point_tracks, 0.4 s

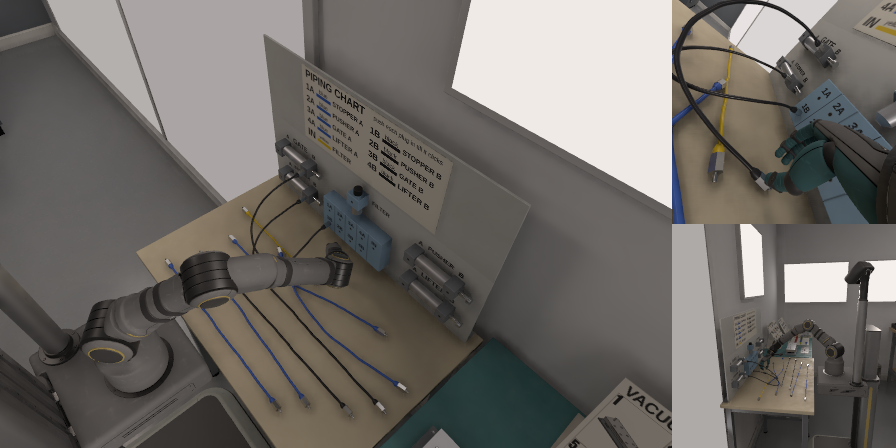R -9 111 1243, 1 51 86, -1 -86 51, 21, tips 12 22 105, 18 56 105, 4 56 105. Base. Camera 1058, 1 -66 -75
0: (330.9, 242.8, 1.140)
1: (331.8, 270.7, 1.232)
2: (331.7, 256.9, 1.253)
3: (0.012, 0.022, 0.105)
4: (0.018, 0.056, 0.105)
5: (0.004, 0.056, 0.105)
base: (0.000, 0.000, 0.000)

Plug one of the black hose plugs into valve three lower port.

0: (331.0, 244.7, 1.151)
1: (331.9, 273.4, 1.241)
2: (331.8, 259.8, 1.263)
